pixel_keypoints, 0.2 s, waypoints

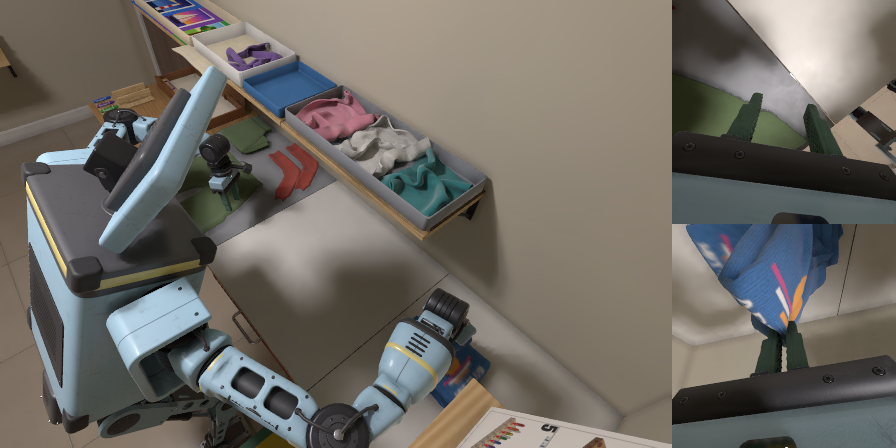R 281 249 934, 32 37 87, -64 -60 49, 7. L -353 -74 1310, 8 75 66, -26 65 -71, 50. Base. Camera 1831, 3 -66 -75

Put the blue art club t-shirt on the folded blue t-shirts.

R613648505620665505611653505 L387422500392476500401457500 B500500500
